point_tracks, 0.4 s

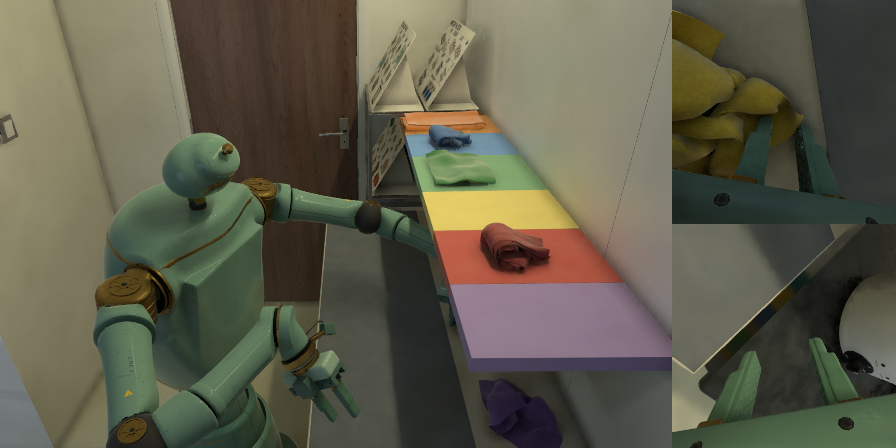R 12 356 934, 56 81 19, 73 -37 -57, 45. L 336 270 1348, 6 88 48, -89 -17 42, 23. Base. Camera 1767, -3 -87 -49
0: (305.2, 363.0, 0.911)
1: (328.8, 413.1, 0.953)
2: (354.2, 407.9, 0.916)
10: (460.5, 286.0, 1.291)
11: (449.9, 319.7, 1.357)
12: (465.5, 323.8, 1.339)
base: (0.000, 0.000, 0.000)

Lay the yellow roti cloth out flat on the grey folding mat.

0: (305.6, 363.1, 0.911)
1: (329.2, 413.2, 0.953)
2: (354.6, 408.0, 0.916)
10: (462.2, 287.4, 1.291)
11: (453.2, 321.5, 1.355)
12: (464.4, 324.5, 1.343)
